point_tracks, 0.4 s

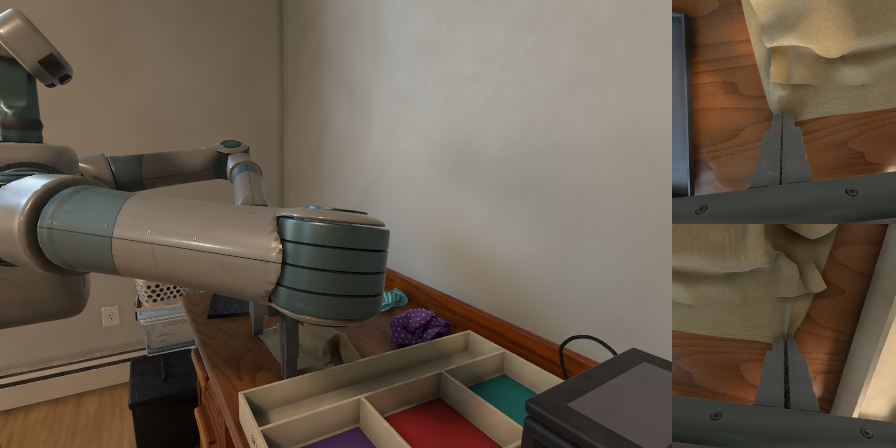R -89 279 735, -1 98 18, 49 17 -86, 2. L -185 246 907, -2 98 18, 49 17 -86, 0. Base. Camera 423, 2 -98 -18
0: (287.8, 310.6, 0.713)
1: (286.2, 367.2, 0.744)
2: (290.6, 372.9, 0.725)
10: (255.1, 278.8, 0.885)
11: (257.5, 329.5, 0.898)
12: (254.9, 326.1, 0.915)
base: (0.000, 0.000, 0.000)

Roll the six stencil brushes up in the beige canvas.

0: (286.6, 303.2, 0.710)
1: (284.6, 360.2, 0.741)
2: (289.3, 366.1, 0.722)
10: (254.5, 272.8, 0.880)
11: (257.2, 324.3, 0.891)
12: (253.9, 320.2, 0.912)
